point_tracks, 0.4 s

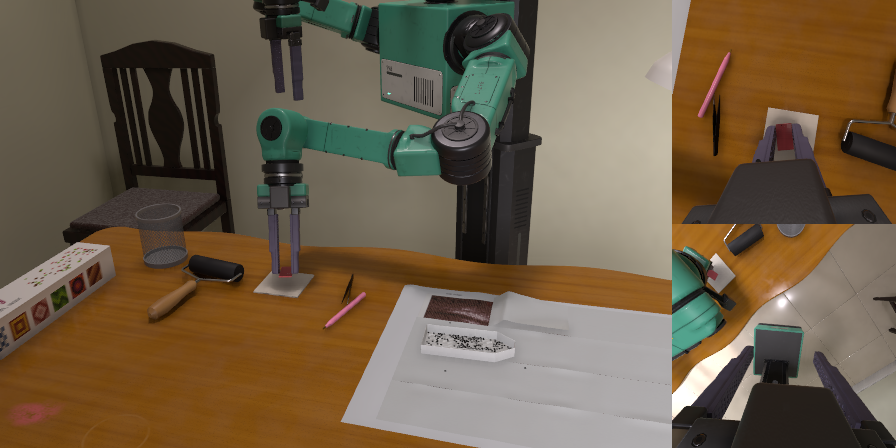R -90 -255 1204, 5 92 39, -45 -33 83, 80. L -85 71 1060, 2 100 6, -100 2 9, 21. Camera 513, -5 -92 -39
0: (282.5, 23.3, 1.157)
1: (298.1, 93.2, 1.162)
2: (277.9, 85.1, 1.245)
10: (282.4, 193.8, 1.053)
11: (272.4, 265.5, 1.062)
12: (296.5, 265.2, 1.058)

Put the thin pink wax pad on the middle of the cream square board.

0: (282.5, 23.3, 1.156)
1: (298.2, 93.2, 1.162)
2: (278.0, 85.1, 1.245)
10: (281.4, 199.6, 1.071)
11: (273.0, 270.0, 1.080)
12: (293.4, 269.9, 1.076)
